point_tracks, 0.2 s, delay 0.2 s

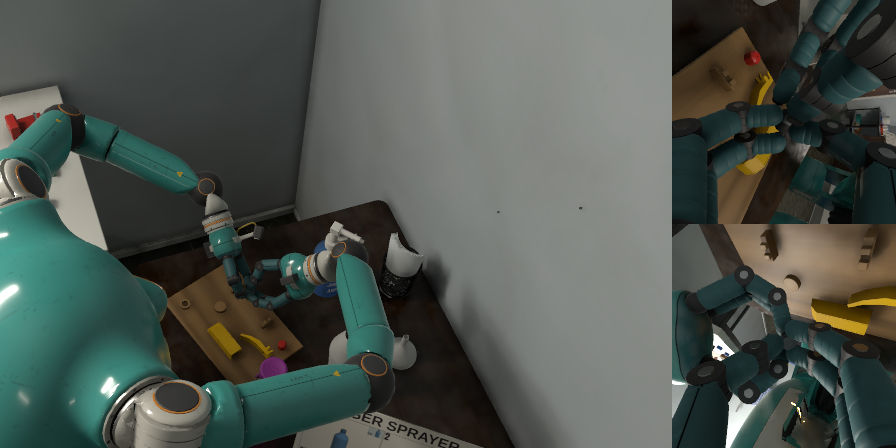R -163 132 1713, -80 29 53, 33 94 -1, 1, tips 0 -9 145, 12 9 147, -12 9 146. L -183 149 1726, 34 94 -2, -6 0 -100, 3, tips 0 12 129, 12 -9 130, -12 -6 129. Base. Camera 2300, 11 -56 -82
0: (300.3, 273.8, 1.649)
1: (251.9, 284.2, 1.713)
2: (255.3, 294.0, 1.713)
3: (0.000, -0.009, 0.145)
4: (0.012, 0.009, 0.147)
5: (-0.012, 0.009, 0.146)
10: (223.8, 241.1, 1.728)
11: (243.0, 297.7, 1.715)
12: (244.8, 296.8, 1.737)
13: (0.000, 0.012, 0.129)
14: (0.012, -0.009, 0.130)
15: (-0.012, -0.006, 0.129)
base: (0.000, 0.000, 0.000)

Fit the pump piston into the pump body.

0: (300.4, 273.6, 1.649)
1: (252.1, 284.2, 1.713)
2: (255.4, 293.6, 1.713)
3: (0.000, -0.004, 0.142)
4: (0.012, 0.002, 0.144)
5: (-0.012, 0.003, 0.144)
10: (223.9, 241.5, 1.728)
11: (242.6, 298.3, 1.710)
12: (245.1, 296.9, 1.742)
13: (0.000, 0.018, 0.130)
14: (0.012, -0.014, 0.130)
15: (-0.012, -0.011, 0.129)
